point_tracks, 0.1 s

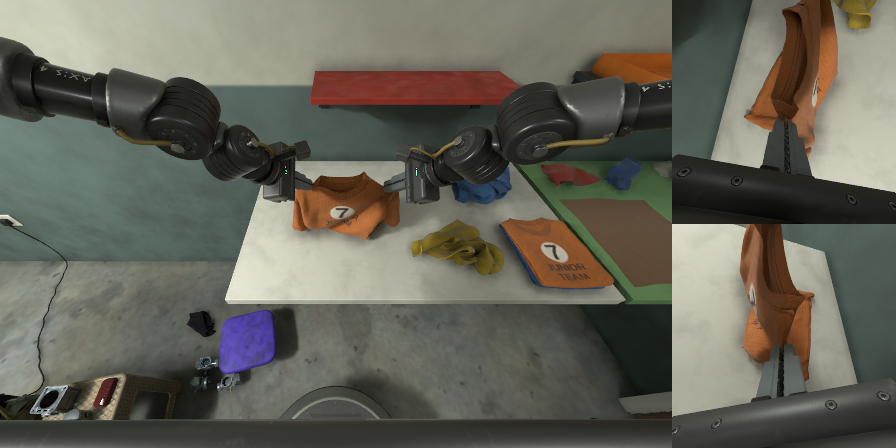R 129 -90 571, -47 9 88, -1 -99 10, 3. L -71 -95 574, 46 9 88, 1 99 -10, 3. Base. Head 0 49. Camera 1394, 0 -66 -75
0: (430.2, 170.7, 0.465)
1: (389.3, 189.9, 0.570)
2: (389.0, 180.3, 0.572)
10: (270.4, 169.0, 0.468)
11: (305.2, 188.1, 0.573)
12: (305.3, 178.9, 0.576)
base: (0.000, 0.000, 0.000)
head: (-0.002, 0.850)

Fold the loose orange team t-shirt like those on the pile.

0: (429.6, 170.5, 0.469)
1: (389.1, 189.7, 0.573)
2: (388.8, 180.4, 0.576)
10: (270.9, 168.8, 0.472)
11: (305.4, 187.9, 0.577)
12: (305.5, 178.9, 0.579)
